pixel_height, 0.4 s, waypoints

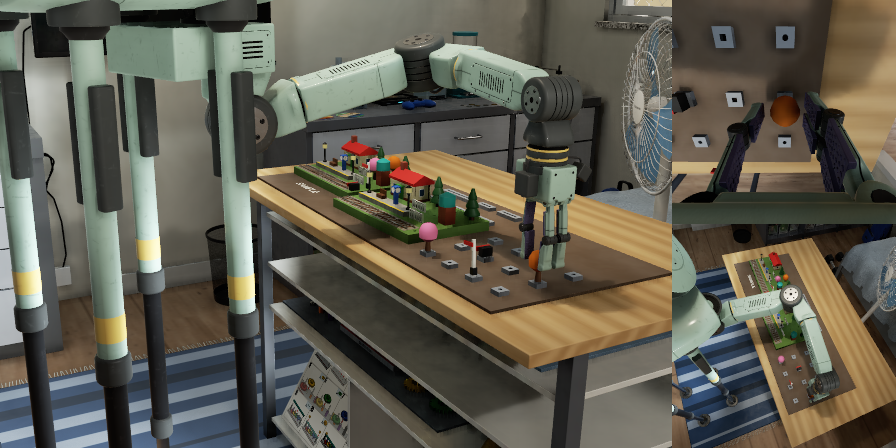R 324 415 1215, 0 100 0, 44 0 -90, 45. Base. Camera 478, 0 29 96, 100 0 0

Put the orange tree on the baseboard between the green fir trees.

R538253061500500500478 B500500500
